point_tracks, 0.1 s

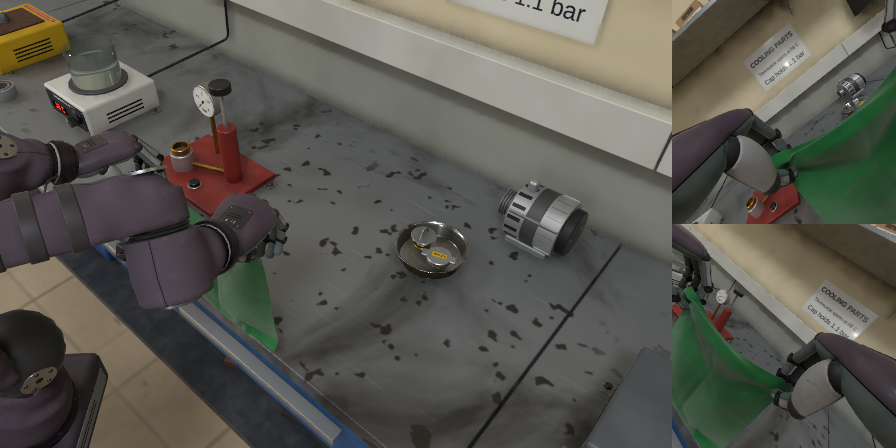R -121 36 811, 13 41 90, 30 -88 36, 0, tips 16 37 140, 21 48 142, 4 43 141, -13 43 136, -28 45 121. L -304 -60 947, 35 42 83, -64 76 -11, 0, tips 15 -34 141, 22 -47 142, 4 -44 142, -13 -42 136, -28 -45 121. Camera 856, 0 -73 -68
0: (225.8, 212.7, 0.703)
1: (248.5, 254.5, 0.808)
2: (253.4, 242.0, 0.815)
3: (0.016, 0.037, 0.140)
4: (0.021, 0.048, 0.142)
5: (0.004, 0.043, 0.141)
6: (-0.013, 0.043, 0.136)
7: (-0.028, 0.045, 0.121)
10: (105.3, 149.6, 0.847)
11: (150.6, 192.0, 0.946)
12: (158.6, 183.1, 0.948)
13: (0.015, -0.034, 0.141)
14: (0.022, -0.047, 0.142)
15: (0.004, -0.044, 0.142)
16: (-0.013, -0.042, 0.136)
17: (-0.028, -0.045, 0.121)

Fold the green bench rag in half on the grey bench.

3: (0.016, 0.049, 0.136)
4: (0.020, 0.038, 0.138)
5: (0.004, 0.040, 0.139)
13: (0.016, -0.046, 0.137)
14: (0.020, -0.041, 0.139)
15: (0.005, -0.040, 0.140)
16: (-0.013, -0.043, 0.136)
